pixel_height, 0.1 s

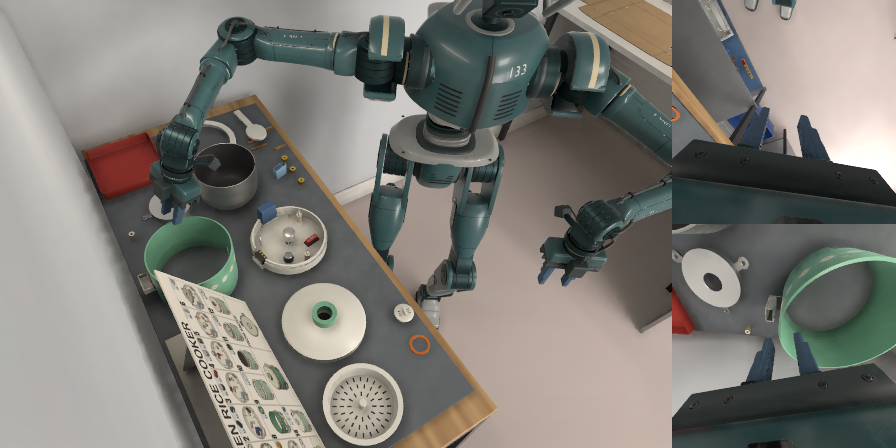R -330 888 694, -26 96 -13, 74 11 -66, 28. L 520 903 556, 0 100 0, 100 0 -7, 40. Base. Camera 1046, 4 79 61, 100 -5 0

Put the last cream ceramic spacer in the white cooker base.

R146211147492520502500 L553278143 B500500500
